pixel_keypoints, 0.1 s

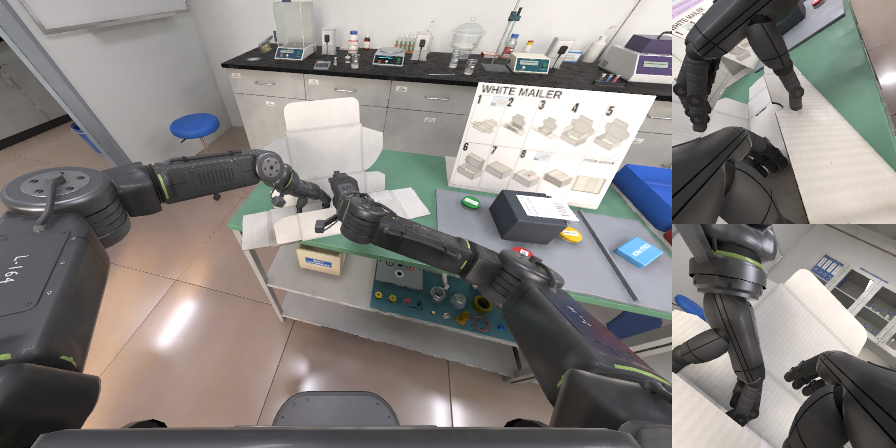R -1 -72 603, -12 15 98, -17 -98 13, 81, tips 11 -9 102, 18 89 104, 4 90 105, -11 90 102, -24 87 86. L -65 -31 643, 0 66 75, -93 28 -25, 62, tips 12 -2 105, 17 -75 106, 3 -79 105, -10 -80 102, -23 -79 90. Base. Head 0 48. Camera 1272, 0 -67 -74

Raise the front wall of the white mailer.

R505438506502486505495432504t502503501i500499500m500500500l500501499 L473438517462493512491481515t500501500i500497500m500501500r500500500l499499499 B500500500 E500500
